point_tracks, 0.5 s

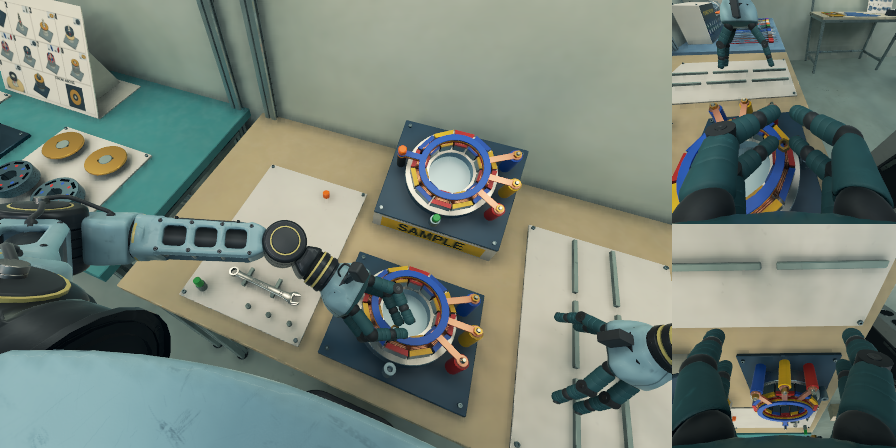R 381 219 506, -23 45 86, -38 77 -51, 112, tips 19 -66 132, 19 66 131, -19 66 131, -19 -66 131. L 98 161 496, 81 58 2, -50 72 -48, 8, tips 19 13 130, 19 -11 130, -19 -13 130, -19 13 131. Base. Camera 1530, 0 -55 -83
0: (653.3, 351.0, 0.403)
1: (571.0, 320.8, 0.540)
2: (571.0, 401.9, 0.472)
3: (0.019, -0.066, 0.132)
4: (0.019, 0.066, 0.131)
5: (-0.019, 0.066, 0.131)
6: (-0.019, -0.066, 0.131)
10: (335.3, 280.9, 0.493)
11: (393.5, 332.3, 0.490)
12: (400.5, 316.9, 0.503)
13: (0.019, 0.013, 0.130)
14: (0.019, -0.011, 0.130)
15: (-0.019, -0.013, 0.130)
16: (-0.019, 0.013, 0.131)
base: (0.000, 0.000, 0.000)

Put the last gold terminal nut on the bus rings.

0: (653.5, 351.2, 0.403)
1: (571.1, 321.0, 0.540)
2: (571.1, 402.1, 0.472)
4: (0.019, 0.066, 0.132)
5: (-0.019, 0.066, 0.132)
6: (-0.019, -0.067, 0.131)
10: (387.9, 298.5, 0.483)
11: (447.3, 351.6, 0.479)
12: (453.2, 335.4, 0.493)
15: (-0.019, -0.011, 0.129)
16: (-0.019, 0.011, 0.130)
